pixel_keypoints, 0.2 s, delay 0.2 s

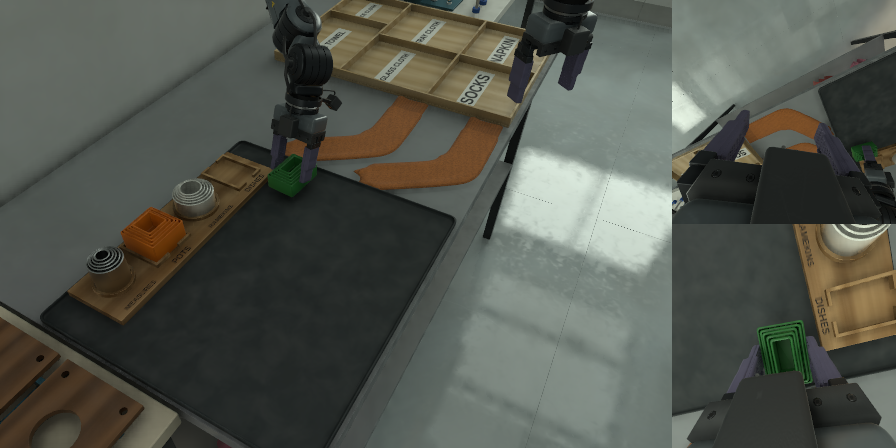R -89 -109 1076, -20 87 46, -83 -40 39, 61. L 342 -229 899, 0 71 71, -92 27 -28, 94. Base. Camera 744, 0 -71 -71

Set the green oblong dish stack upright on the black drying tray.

R457322488452419490431392497 L725189500 B500500500
